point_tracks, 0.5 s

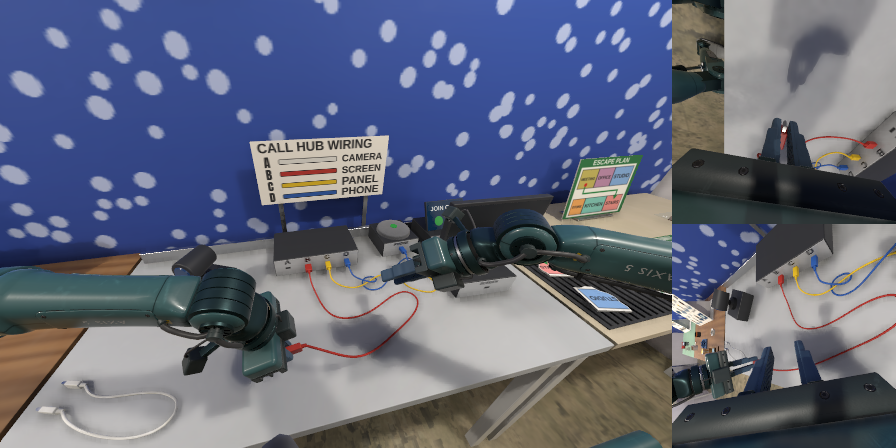R 111 102 431, -67 41 62, 74 30 61, 30. L -93 233 410, 18 69 71, -28 -65 70, 10. Base. Camera 503, 0 -85 -53
0: (455.6, 256.1, 0.357)
1: (385.1, 273.7, 0.416)
2: (400.2, 277.7, 0.446)
10: (256.2, 326.6, 0.325)
11: (283.2, 341.8, 0.421)
12: (285.2, 358.9, 0.400)
base: (0.000, 0.000, 0.000)

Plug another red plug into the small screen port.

0: (447.7, 257.9, 0.365)
1: (379.6, 274.8, 0.424)
2: (394.7, 278.7, 0.454)
10: (270.3, 314.1, 0.343)
11: (304.1, 324.0, 0.440)
12: (303.2, 335.2, 0.429)
